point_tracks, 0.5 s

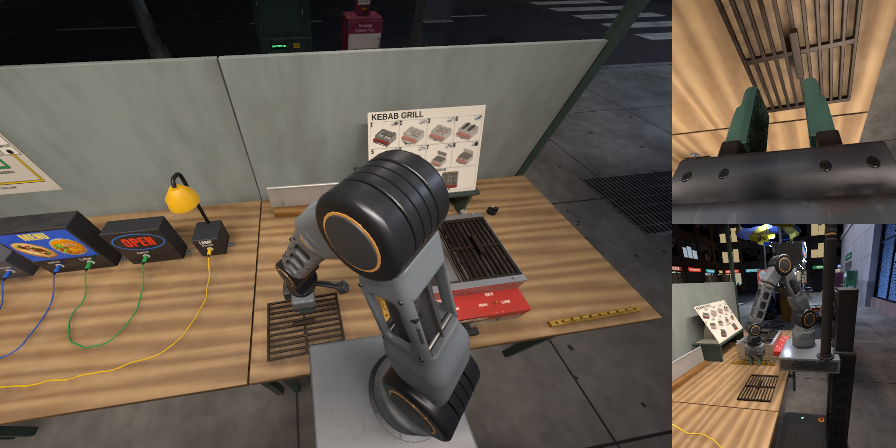R -82 211 683, 1 64 77, 14 76 -63, 34. Base. Head -8 50. Camera 802, 0 -64 -77
0: (300.2, 279.7, 0.590)
1: (304.6, 290.7, 0.700)
2: (305.9, 309.6, 0.666)
base: (0.000, 0.000, 0.000)
head: (-0.142, 0.873)

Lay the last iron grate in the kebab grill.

0: (298.6, 297.7, 0.633)
1: (302.4, 305.6, 0.742)
2: (304.0, 324.0, 0.708)
